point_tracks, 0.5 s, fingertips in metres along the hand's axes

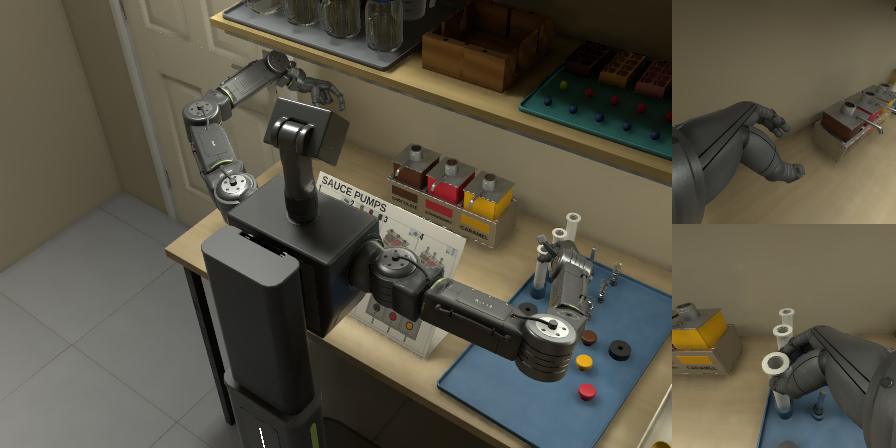R 490 73 1762, -38 18 91, 79 -44 42, 18, tips 12 24 104, 20 55 106, 6 54 105, -8 34 53, -18 33 48. L -10 -314 2094, 44 89 11, -80 44 -42, 49, tips 13 -8 104, 20 -70 106, 5 -70 106, -8 -34 55, -18 -33 50. Base. Camera 1391, -6 -75 -66
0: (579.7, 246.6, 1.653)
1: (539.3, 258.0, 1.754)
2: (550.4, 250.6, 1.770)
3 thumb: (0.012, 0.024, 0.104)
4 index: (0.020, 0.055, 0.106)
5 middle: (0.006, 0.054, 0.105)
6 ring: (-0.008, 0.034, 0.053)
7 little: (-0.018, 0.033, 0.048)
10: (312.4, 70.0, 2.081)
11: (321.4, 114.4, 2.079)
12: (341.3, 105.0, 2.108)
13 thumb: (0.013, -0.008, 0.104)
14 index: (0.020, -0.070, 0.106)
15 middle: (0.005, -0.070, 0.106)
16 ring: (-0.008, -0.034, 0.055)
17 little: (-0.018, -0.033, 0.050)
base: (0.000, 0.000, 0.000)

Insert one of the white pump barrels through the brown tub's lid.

0: (583.2, 230.7, 1.621)
1: (544.1, 241.6, 1.725)
2: (550.9, 237.2, 1.735)
3 thumb: (0.015, 0.041, 0.099)
4 index: (0.018, 0.044, 0.103)
5 middle: (0.005, 0.047, 0.102)
6 ring: (-0.008, 0.034, 0.049)
7 little: (-0.017, 0.033, 0.045)
10: (312.4, 70.0, 2.081)
11: (321.4, 114.3, 2.079)
12: (341.3, 105.0, 2.108)
13 thumb: (0.013, -0.008, 0.105)
15 middle: (0.005, -0.070, 0.105)
17 little: (-0.018, -0.032, 0.050)
